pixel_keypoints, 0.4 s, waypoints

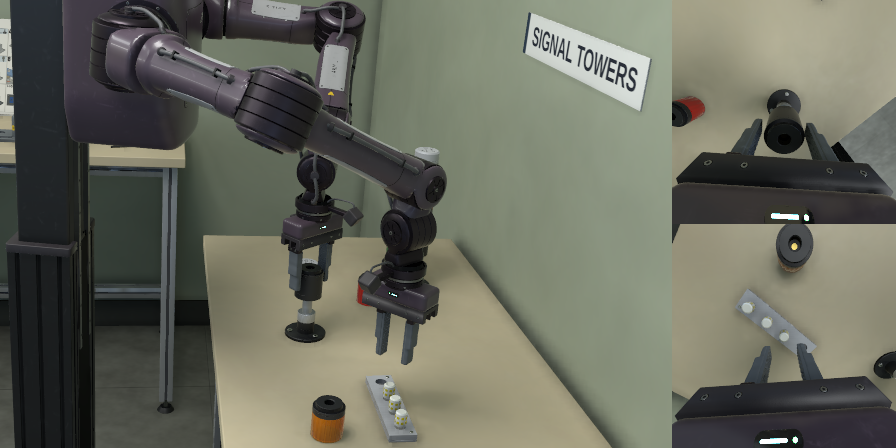R 93 201 1457, -8 93 35, -82 -26 52, 36. L -49 99 1669, -8 94 34, -68 20 -71, 61. Base. Camera 1538, 8 -94 -34

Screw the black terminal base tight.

R565583500 L477488500475594495469567505 B501501500
